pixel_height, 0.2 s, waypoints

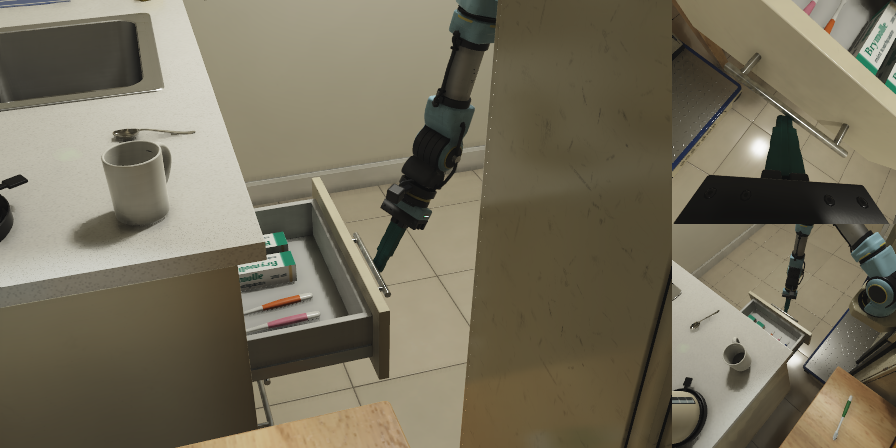R 54 808 1120, -44 87 -22, -70 -18 69, 0. Camera 837, -2 54 84, 100 3 0

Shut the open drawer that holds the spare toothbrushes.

R350268031498497503500
